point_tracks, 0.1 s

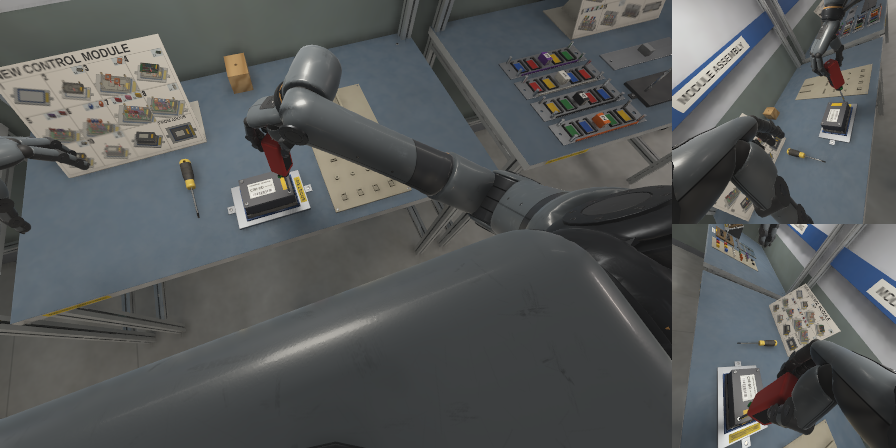R -132 -162 625, 1 39 92, -91 -38 17, 36, tips 17 20 123, 26 72 125, 6 73 124, -15 69 120. L -460 -51 476, 0 40 92, -34 86 -38, 96, tips 17 16 120, 29 -109 121, 6 -110 123, -18 -110 119. Base. Head -20 66. Camera 1637, 0 -40 -91
0: (258.0, 103.0, 0.515)
1: (283.8, 150.7, 0.621)
2: (260.8, 141.7, 0.630)
3: (0.017, 0.020, 0.123)
4: (0.026, 0.072, 0.125)
5: (0.006, 0.073, 0.124)
6: (-0.015, 0.069, 0.120)
10: (-36.7, 143.0, 0.366)
11: (22.5, 222.4, 0.455)
12: (73.2, 163.0, 0.498)
13: (0.017, 0.016, 0.120)
14: (0.029, -0.109, 0.121)
15: (0.006, -0.110, 0.123)
16: (-0.018, -0.110, 0.119)
base: (0.000, 0.000, 0.000)
head: (-0.353, 1.155)

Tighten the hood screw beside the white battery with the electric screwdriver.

0: (259.4, 105.5, 0.521)
1: (281.7, 151.3, 0.628)
2: (265.1, 144.9, 0.635)
3: (0.021, 0.056, 0.111)
4: (0.025, 0.052, 0.119)
5: (0.006, 0.059, 0.120)
6: (-0.016, 0.065, 0.120)
10: (-36.0, 142.4, 0.367)
11: (22.9, 221.8, 0.455)
12: (73.5, 162.5, 0.499)
13: (0.017, 0.015, 0.120)
15: (0.006, -0.111, 0.123)
16: (-0.019, -0.110, 0.119)
head: (-0.352, 1.155)
